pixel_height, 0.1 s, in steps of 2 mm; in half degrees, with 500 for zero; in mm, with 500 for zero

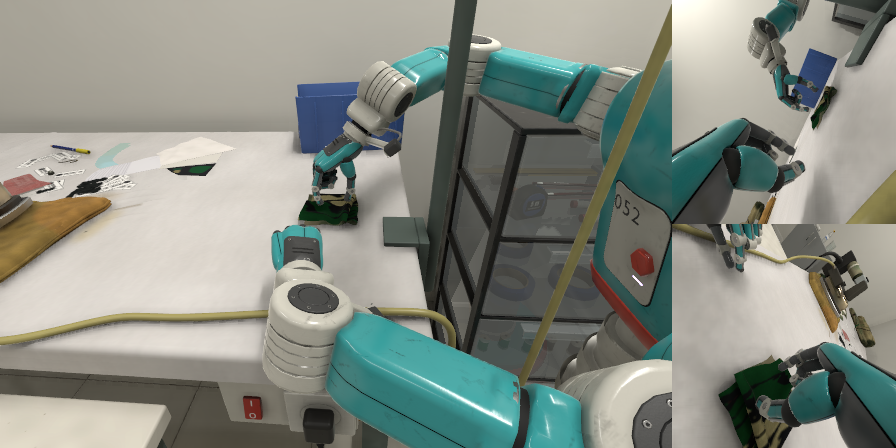R -11 239 464, 0 100 1, -98 0 -20, 20, tips 10 10 82, 10 52 83, 4 29 49, -7 27 43, -14 26 40. L -49 246 327, -25 70 66, -6 67 -74, 3, tips 10 -22 82, 10 -40 83, 4 -29 49, -6 -27 44, -14 -26 39. Camera 1058, -2 52 85, 100 3 0

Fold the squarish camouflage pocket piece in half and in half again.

R335196409501480500498t500502500i500496500m500500499r500500500l500499499 L300257406500500500501t500500500i500500500m500500500l501500500
